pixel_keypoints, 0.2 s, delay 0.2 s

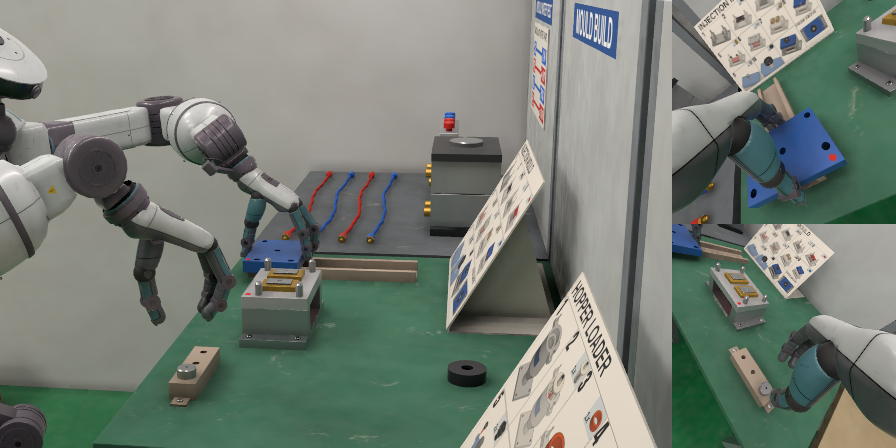R -219 120 1347, 1 97 26, 92 -11 37, 49, tips 21 23 153, 34 92 154, 9 92 155. L -119 53 1933, 1 97 25, -99 -2 13, 109, tips 22 7 154, 34 -122 155, 9 -122 155. Camera 1381, -1 -97 -25

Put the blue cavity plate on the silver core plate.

R342503500t500500500i500500500m500500500 L438447499414531498467533500t501465502i499517502m499516500
